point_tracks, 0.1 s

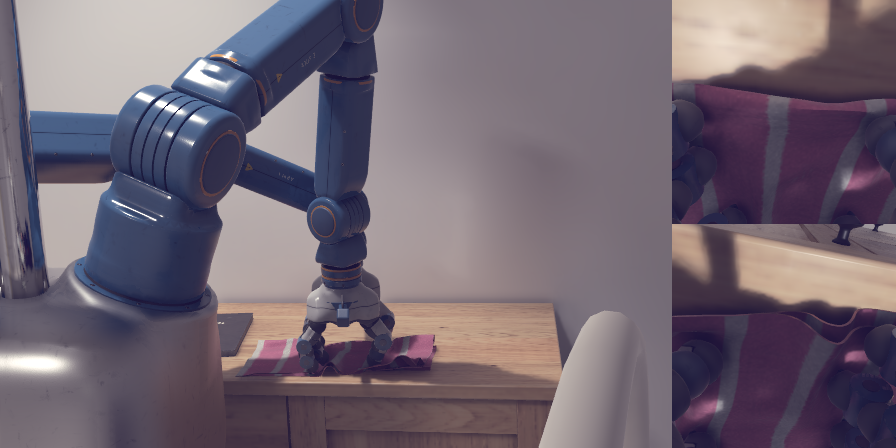R 14 198 1443, 5 96 27, -100 3 6, 64, tips 0 -44 115, 15 50 116, -15 36 116. L 21 181 1522, 7 97 22, 100 -5 -6, 81, tips 0 54 115, 15 -50 117, -14 -50 117. Camera 496, -5 -98 -19
0: (340.7, 278.9, 1.411)
1: (372.1, 353.6, 1.440)
2: (316.6, 354.9, 1.445)
3: (0.000, -0.044, 0.115)
4: (0.015, 0.050, 0.116)
5: (-0.015, 0.036, 0.116)
10: (343.3, 264.4, 1.495)
11: (379.9, 335.6, 1.519)
12: (316.4, 338.6, 1.525)
13: (0.000, 0.054, 0.115)
14: (0.015, -0.050, 0.117)
15: (-0.014, -0.050, 0.117)

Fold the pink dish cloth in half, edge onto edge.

0: (341.4, 280.5, 1.413)
1: (361.1, 355.3, 1.443)
2: (330.0, 356.2, 1.446)
3: (0.000, -0.025, 0.111)
4: (0.015, 0.028, 0.114)
5: (-0.015, 0.022, 0.113)
10: (342.3, 267.8, 1.496)
11: (368.4, 339.3, 1.520)
12: (327.0, 341.5, 1.524)
13: (0.000, 0.031, 0.113)
14: (0.015, -0.030, 0.115)
15: (-0.016, -0.030, 0.115)
